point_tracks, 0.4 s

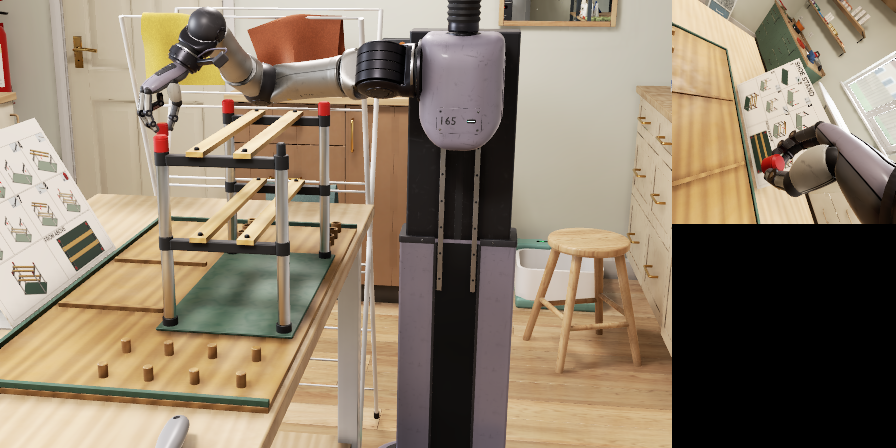R -321 -181 1691, -1 96 27, -90 11 -41, 14, tips 13 24 104, 20 51 105, 5 50 105, -8 36 47. Base. Camera 556, 0 -96 -27
0: (157.5, 58.4, 1.658)
1: (169.4, 123.8, 1.697)
2: (151.4, 125.0, 1.684)
3: (0.013, 0.024, 0.104)
4: (0.020, 0.051, 0.105)
5: (0.005, 0.050, 0.105)
6: (-0.008, 0.036, 0.047)
base: (0.000, 0.000, 0.000)

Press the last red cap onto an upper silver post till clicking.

0: (182.6, 42.8, 1.557)
1: (191.3, 113.0, 1.593)
2: (180.0, 113.8, 1.585)
3: (0.015, 0.042, 0.099)
4: (0.019, 0.043, 0.102)
5: (0.005, 0.041, 0.101)
6: (-0.008, 0.035, 0.048)
